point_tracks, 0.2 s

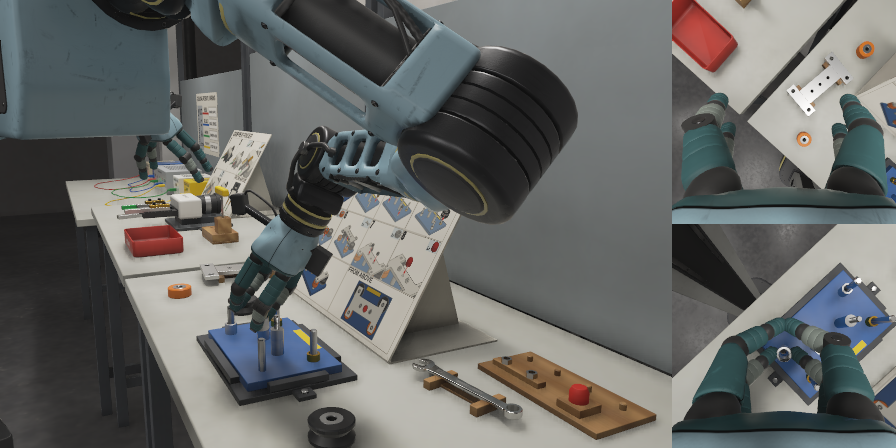R -108 109 762, -48 82 31, 29 -19 94, 0, tips 19 -5 130, 19 7 130, -19 14 130, -19 -14 131. L -323 -108 1203, 18 78 60, 93 7 -37, 112, tips 19 66 131, 19 -66 131, -19 -66 131, -19 66 131. Base. Camera 353, 0 -98 -19
0: (293.6, 231.9, 0.725)
1: (246.8, 311.4, 0.753)
2: (253.4, 306.3, 0.772)
3: (0.019, -0.005, 0.130)
4: (0.019, 0.007, 0.130)
5: (-0.019, 0.014, 0.130)
6: (-0.019, -0.014, 0.131)
10: (152.3, 115.7, 1.131)
11: (201.6, 170.2, 1.178)
12: (147.2, 167.7, 1.227)
13: (0.019, 0.066, 0.131)
14: (0.019, -0.066, 0.131)
15: (-0.019, -0.066, 0.131)
16: (-0.019, 0.066, 0.131)
base: (0.000, 0.000, 0.000)

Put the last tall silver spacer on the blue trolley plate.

0: (293.0, 233.7, 0.726)
1: (246.3, 313.1, 0.754)
2: (253.0, 308.0, 0.772)
3: (0.019, 0.003, 0.127)
4: (0.019, -0.005, 0.125)
5: (-0.019, 0.001, 0.125)
6: (-0.019, -0.001, 0.126)
10: (152.2, 115.7, 1.131)
11: (201.6, 170.1, 1.178)
12: (147.2, 167.6, 1.227)
